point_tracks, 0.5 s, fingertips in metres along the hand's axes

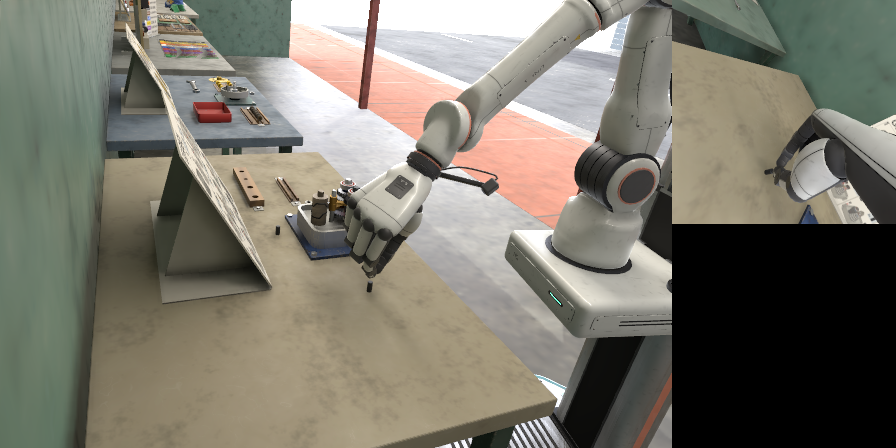R 68 82 922, -26 79 56, -64 29 -71, 0, tips 23 55 173, 24 73 173, 9 62 101, -14 57 90, -30 56 80. Base. Camera 534, 9 -89 -45
0: (393.4, 215.3, 0.855)
1: (375.2, 265.5, 0.929)
2: (368.7, 269.4, 0.915)
3 thumb: (0.023, 0.055, 0.173)
4 index: (0.024, 0.073, 0.173)
5 middle: (0.009, 0.062, 0.101)
6 ring: (-0.014, 0.057, 0.090)
7 little: (-0.030, 0.056, 0.080)
base: (0.000, 0.000, 0.000)

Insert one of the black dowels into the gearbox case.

0: (390.8, 227.0, 0.869)
1: (374.3, 274.2, 0.947)
2: (364.9, 279.8, 0.926)
3 thumb: (0.022, 0.045, 0.177)
4 index: (0.022, 0.088, 0.178)
5 middle: (0.009, 0.062, 0.105)
6 ring: (-0.014, 0.057, 0.094)
7 little: (-0.030, 0.056, 0.084)
